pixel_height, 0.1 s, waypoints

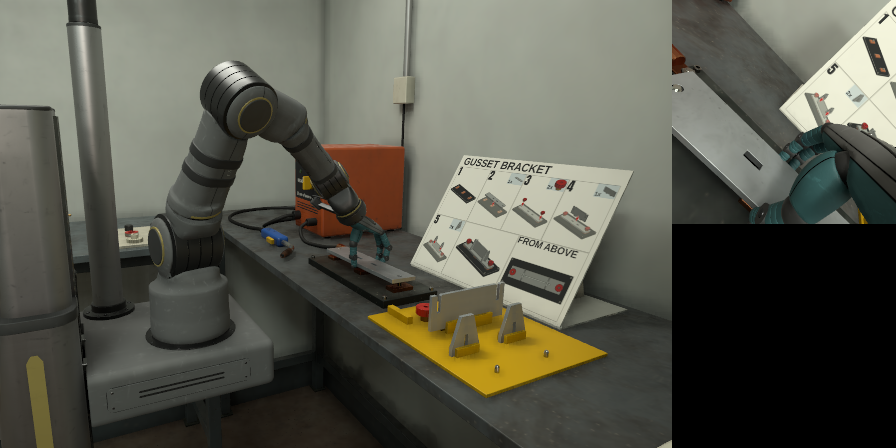R 73 299 1027, -2 100 4, 88 0 47, 50, tips 13 7 105, 18 69 105, 3 70 105. Base. Camera 336, 0 21 98, 100 -1 0

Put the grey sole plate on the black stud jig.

R367260035501500499485t502535492i500478496m501487498 B501500500
